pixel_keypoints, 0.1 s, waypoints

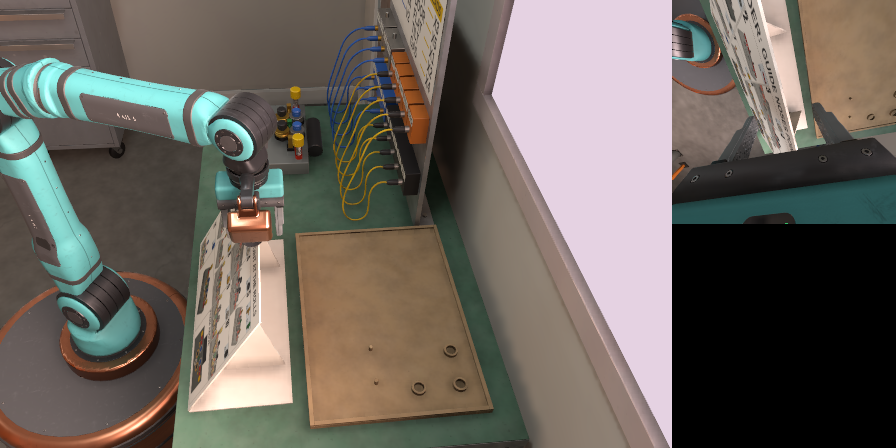R -146 8 1056, -2 70 71, 99 -6 8, 76. Base. Camera 1018, 2 -70 -71

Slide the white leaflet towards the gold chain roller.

R412411481381493481453486483 B500500500
